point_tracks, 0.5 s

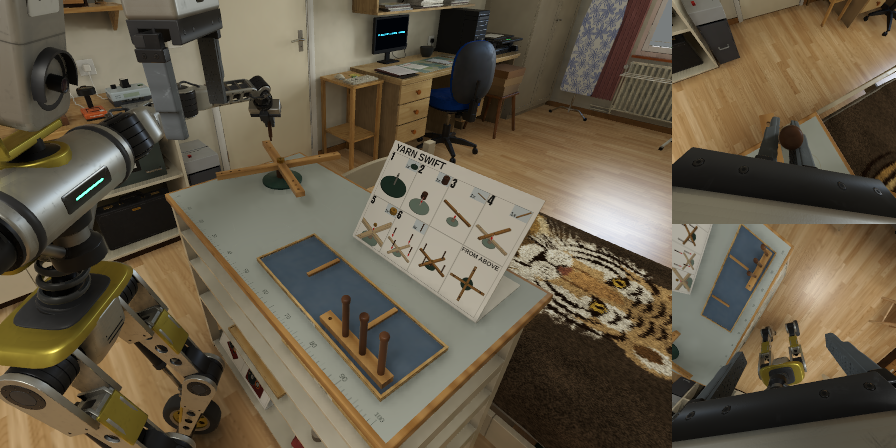R -154 -130 419, 0 82 57, -8 57 -82, 110. L -258 -393 1461, 1 32 95, 100 1 -1, 14. Base. Camera 661, 0 -82 -57
0: (170.3, -20.5, 0.351)
1: (217.0, 91.1, 0.473)
2: (172.1, 127.9, 0.366)
10: (263.0, 103.1, 1.347)
11: (273.2, 122.3, 1.460)
12: (264.6, 122.3, 1.461)
base: (0.000, 0.000, 0.000)

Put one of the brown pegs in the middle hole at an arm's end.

0: (170.4, -20.3, 0.351)
1: (217.1, 91.3, 0.472)
2: (172.1, 128.1, 0.366)
10: (263.4, 104.3, 1.351)
11: (272.0, 123.3, 1.464)
12: (266.8, 123.3, 1.465)
